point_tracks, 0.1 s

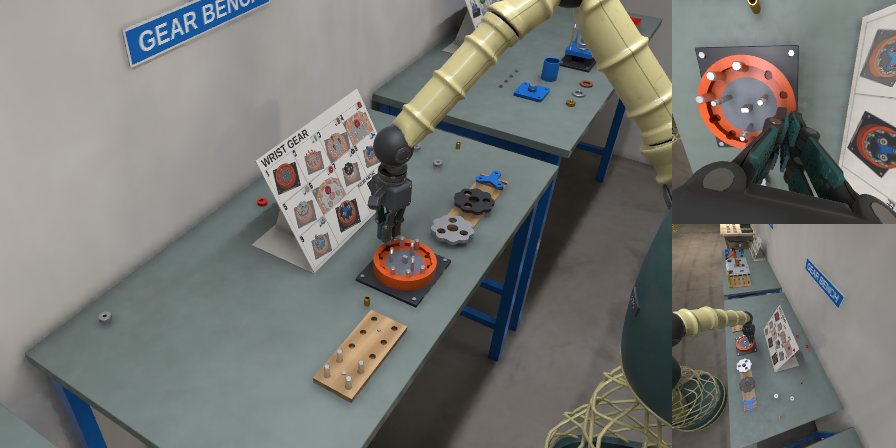R 124 16 1475, 1 78 62, -62 -48 62, 3. Base. Camera 1019, -1 -78 -62
0: (390.3, 188.0, 1.400)
1: (391.4, 232.4, 1.468)
2: (384.7, 227.6, 1.482)
base: (0.000, 0.000, 0.000)

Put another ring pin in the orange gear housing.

0: (390.8, 188.5, 1.402)
1: (391.1, 232.6, 1.470)
2: (385.3, 228.4, 1.483)
